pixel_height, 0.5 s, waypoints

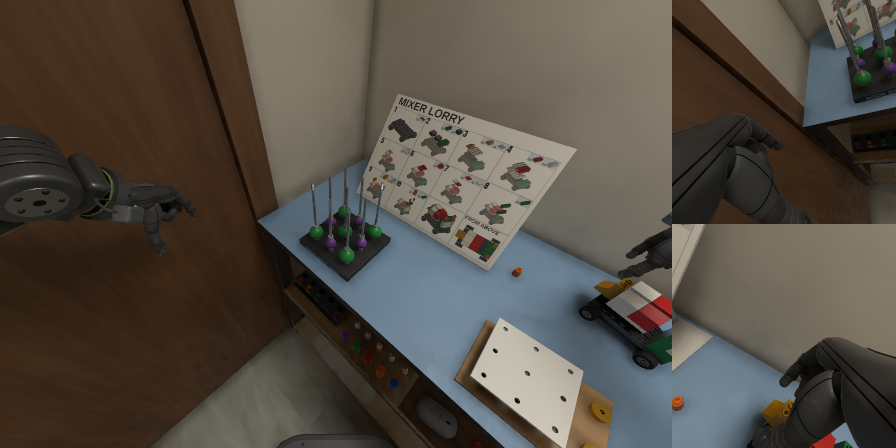R 504 360 259, -16 97 17, 74 0 67, 31, tips 13 6 105, 13 64 105, 5 37 62, -8 34 56, -18 33 50. L -269 321 298, 0 100 0, -17 0 -98, 52, tips 12 5 104, 12 -84 105, 5 -36 62, -8 -34 56, -18 -33 50. Base. Head 0 46. Camera 521, 0 72 70, 100 0 0

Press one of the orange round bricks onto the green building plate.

R541247103487471484487t500510500i500496500m500500501r499500500l500499500 L177229201500500500501t500500500i500499500m500500500r500500500l500500500 B500500500
